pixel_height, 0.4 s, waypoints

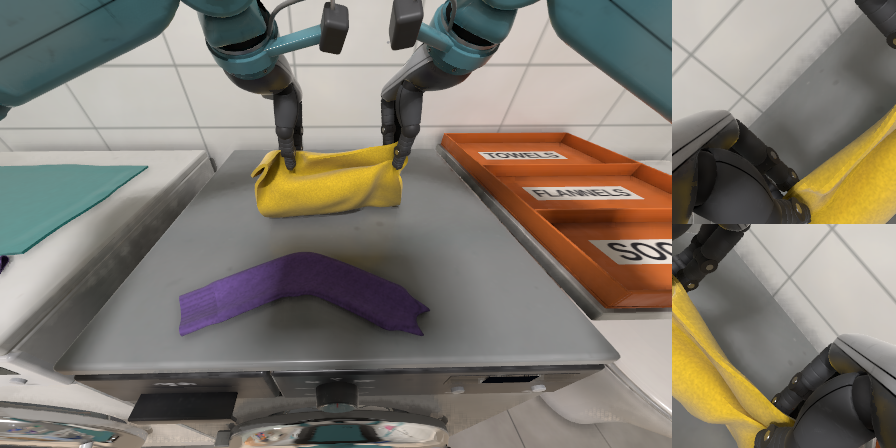R 88 139 326, 0 100 0, -25 0 97, 5, tips 16 31 125, 21 51 126, 2 50 126. L -67 141 328, 0 100 0, -2 0 -100, 2, tips 15 -34 125, 22 -50 126, 1 -51 126. Base. Head 0 40. Camera 259, 0 65 76, 100 0 0

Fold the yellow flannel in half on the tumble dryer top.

R400119171500503500495t503538483i497475487m504487493 L286121168500500500498t504462482i496524487m503512494 B500500500 E501500
